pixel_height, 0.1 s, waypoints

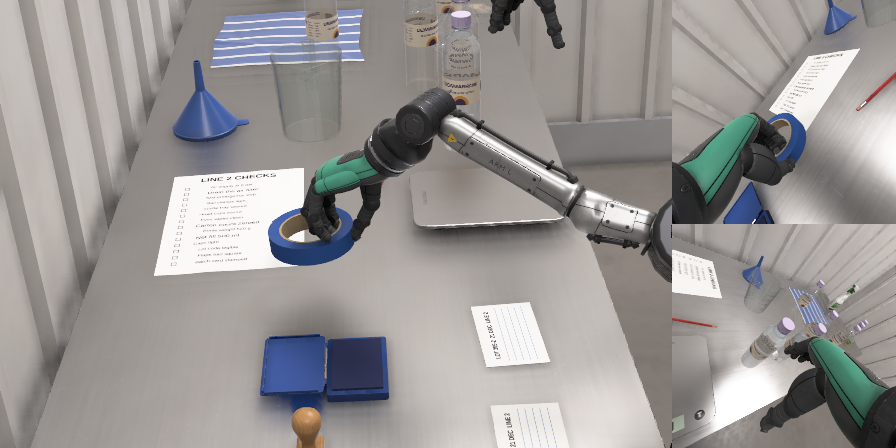R 249 619 1616, 0 100 0, -70 0 71, 96, tips 15 -12 123, 21 106 124, 4 106 125, -13 107 122, -28 104 102. L -35 734 1254, -9 100 4, 90 9 -44, 9, tips 16 -35 124, 17 -61 125, 3 -58 126, -13 -64 121, -28 -55 109. Camera 827, -3 50 86, 100 7 0

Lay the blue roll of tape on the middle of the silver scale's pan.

R525032208 L421194089500551499491t499471486i502522491m501511495r501503500l500500500
